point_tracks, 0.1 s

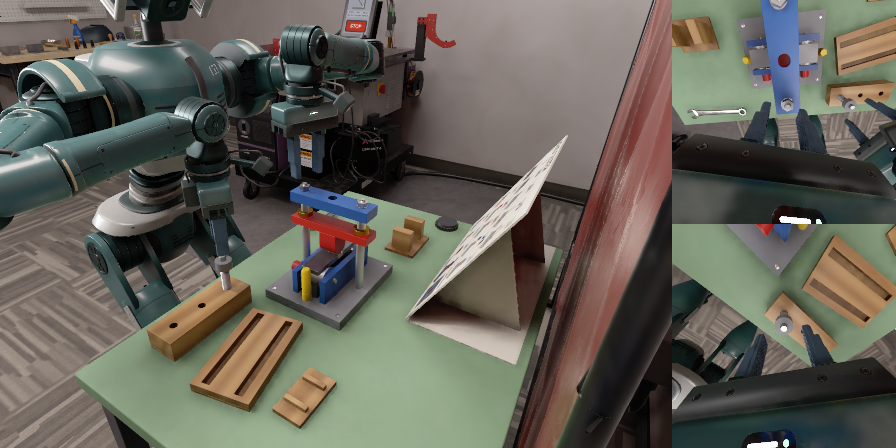R -201 27 724, -1 87 49, 38 46 -80, 50. L -54 -102 769, -1 87 49, -78 30 -55, 37. Base. Camera 522, 1 -87 -49
0: (209.2, 174.5, 0.665)
1: (215.9, 229.3, 0.752)
2: (222.2, 249.1, 0.696)
10: (304.2, 101.0, 0.711)
11: (293.0, 170.8, 0.754)
12: (318.2, 163.9, 0.785)
base: (0.000, 0.000, 0.000)

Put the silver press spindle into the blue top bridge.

0: (209.5, 174.5, 0.665)
1: (216.1, 229.3, 0.752)
2: (222.4, 249.1, 0.696)
10: (319.9, 96.2, 0.727)
11: (307.6, 165.5, 0.766)
12: (332.4, 157.7, 0.803)
